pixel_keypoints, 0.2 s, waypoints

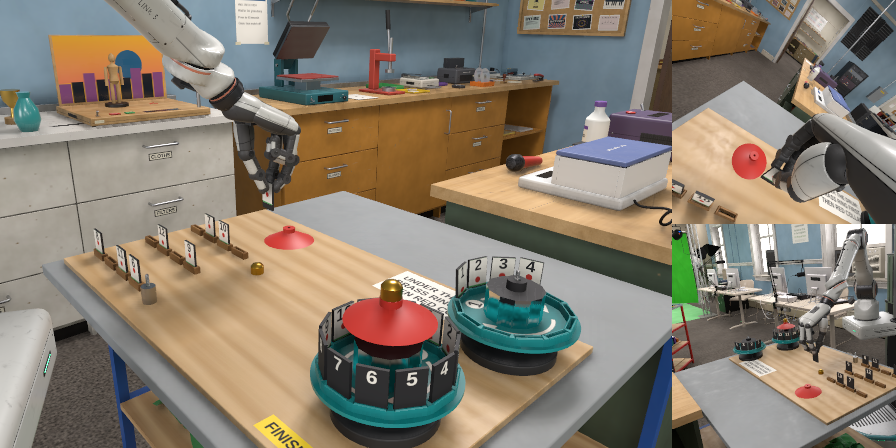R -136 -84 1094, 4 92 38, 79 -26 56, 0, tips 21 56 176, 34 76 178, 9 77 178, -15 61 79, -31 60 72. Base. Camera 465, 2 -94 -34

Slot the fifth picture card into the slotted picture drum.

R448347472449440473457437473t501510496i499495498m500496498r500500500l501500500 B500500500
